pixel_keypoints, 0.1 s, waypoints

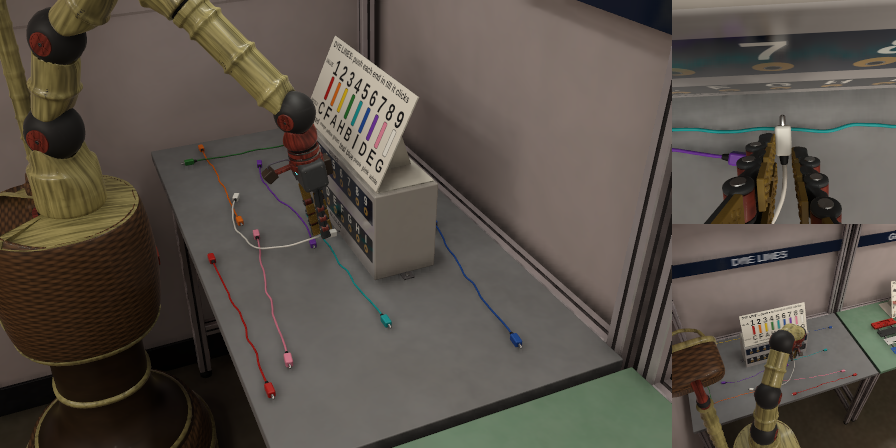R -29 7 1546, 18 80 58, 36 49 -79, 13. Base. Camera 1737, -3 -85 -52

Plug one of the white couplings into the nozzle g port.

R475434500485500497488507503 B500500500
